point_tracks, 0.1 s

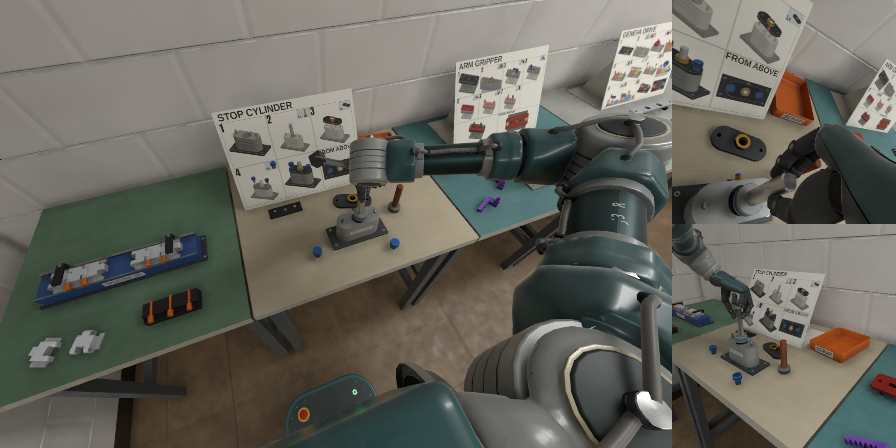R 70 -77 655, 1 58 82, 24 -79 56, 11, tips 15 33 124, 24 60 125, 6 58 125, -10 43 56, -22 42 51. Base. Head -20 55. Camera 671, 0 -57 -82
0: (366.4, 156.3, 0.557)
1: (361.1, 197.6, 0.647)
2: (363.3, 188.8, 0.664)
3: (0.015, 0.033, 0.124)
4: (0.024, 0.060, 0.125)
5: (0.006, 0.058, 0.125)
6: (-0.010, 0.043, 0.056)
7: (-0.022, 0.042, 0.051)
base: (0.000, 0.000, 0.000)
head: (-0.350, 0.958)

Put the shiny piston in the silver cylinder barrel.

0: (364.9, 156.8, 0.559)
1: (360.1, 196.3, 0.651)
2: (361.6, 190.7, 0.662)
3: (0.017, 0.049, 0.119)
4: (0.022, 0.051, 0.122)
5: (0.006, 0.053, 0.122)
6: (-0.010, 0.042, 0.056)
7: (-0.021, 0.042, 0.051)
